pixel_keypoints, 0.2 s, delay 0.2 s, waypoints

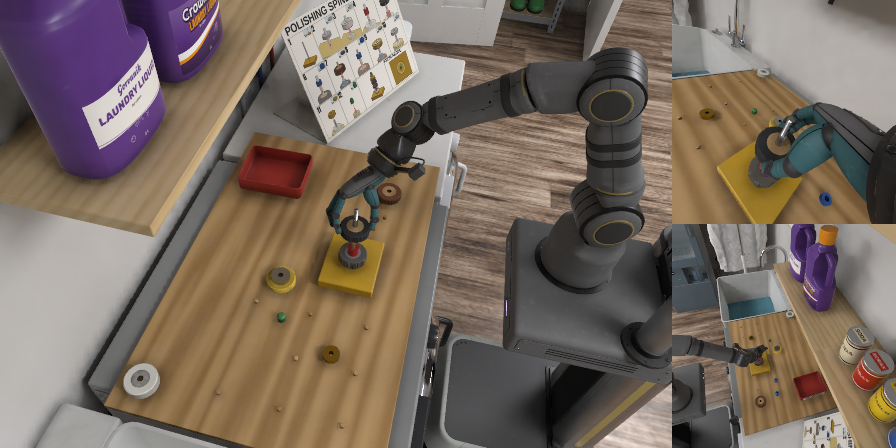R 37 3 991, 1 91 42, -99 6 -9, 50, tips 13 9 105, 20 72 105, 5 71 105. Base. Camera 902, 3 -64 -76

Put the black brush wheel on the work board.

R520372449536468452506471453t501516498i499492500m500490498 B500500500
